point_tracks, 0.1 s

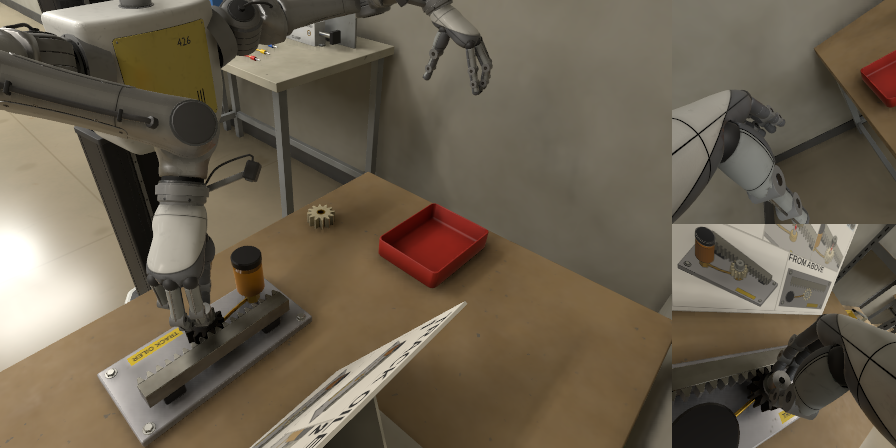R -187 116 604, -2 79 61, -4 61 -79, 17, tips 16 34 134, 26 68 135, 7 67 135, -11 44 67. L 251 -311 953, -1 79 61, -80 -37 47, 104, tips 9 10 133, 25 -112 135, 7 -113 135, -11 -113 131. Base. Camera 542, 1 -79 -61
0: (182.2, 240.6, 0.531)
1: (203.2, 297.0, 0.619)
2: (195.4, 317.7, 0.590)
3: (0.016, 0.034, 0.134)
4: (0.026, 0.068, 0.135)
5: (0.007, 0.067, 0.135)
6: (-0.011, 0.044, 0.067)
10: (460.3, 21.1, 0.880)
11: (424.6, 74.3, 0.982)
12: (477.2, 86.6, 0.925)
13: (0.009, 0.010, 0.133)
14: (0.025, -0.112, 0.135)
15: (0.007, -0.113, 0.135)
16: (-0.011, -0.113, 0.131)
base: (0.000, 0.000, 0.000)

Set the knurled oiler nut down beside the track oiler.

0: (180.4, 240.7, 0.529)
1: (196.6, 302.0, 0.610)
2: (200.8, 313.1, 0.594)
3: (0.020, 0.070, 0.118)
4: (0.023, 0.049, 0.128)
5: (0.006, 0.050, 0.127)
6: (-0.011, 0.044, 0.064)
10: (460.2, 21.1, 0.880)
11: (424.5, 74.3, 0.982)
12: (477.1, 86.7, 0.924)
